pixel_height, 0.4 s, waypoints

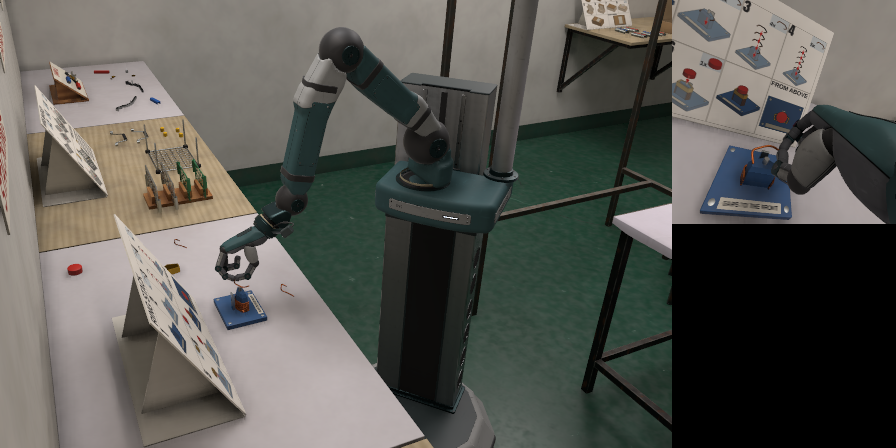R -224 843 1279, -11 93 -34, -99 -14 -8, 0, tips 18 39 106, 20 52 107, 6 45 63. Base. Camera 916, 1 47 88, 100 -2 0

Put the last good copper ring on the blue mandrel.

R234284067498504495500t501503498i501497498m500500500 B500500500
